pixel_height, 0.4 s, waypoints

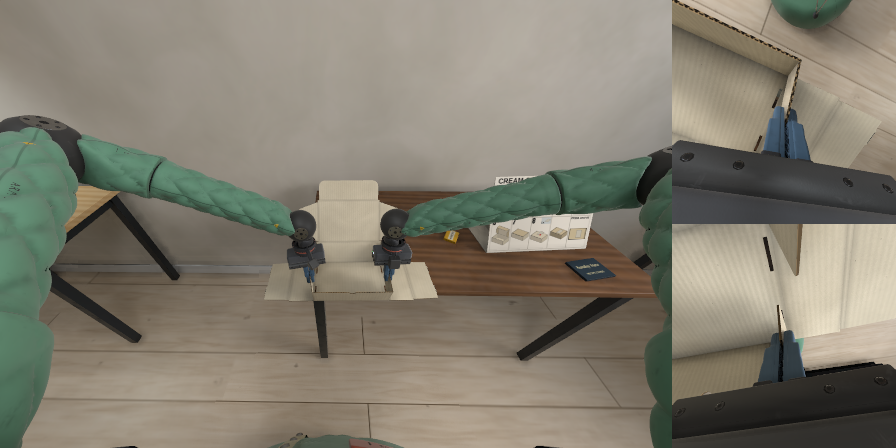R 173 628 438, 2 99 -15, 100 -1 5, 2. L -85 628 432, 7 99 -15, -98 4 -19, 2. Base. Head 0 41. Camera 698, 0 67 74, 100 0 0

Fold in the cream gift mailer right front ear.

R391275071500522505498 L310277071500501501498 E502500
